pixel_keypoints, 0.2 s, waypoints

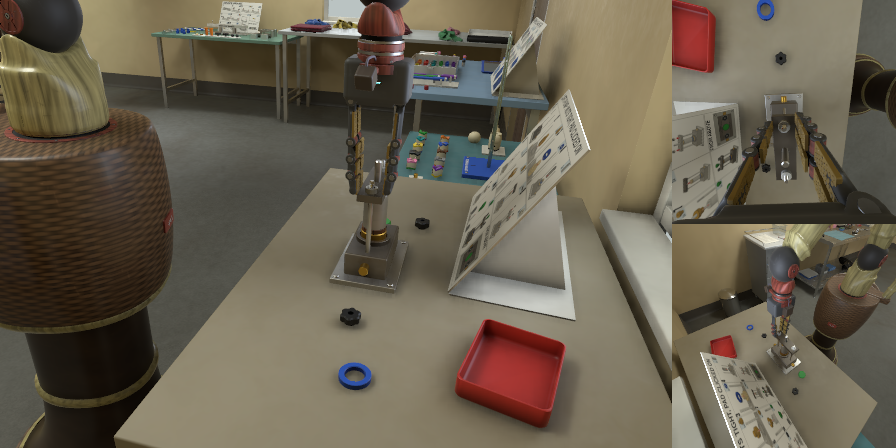R 57 -68 781, -3 89 45, -97 -14 21, 35. Base. Camera 1263, 3 -90 -44

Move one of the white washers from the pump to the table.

R541316500545434503526430496 B500500500
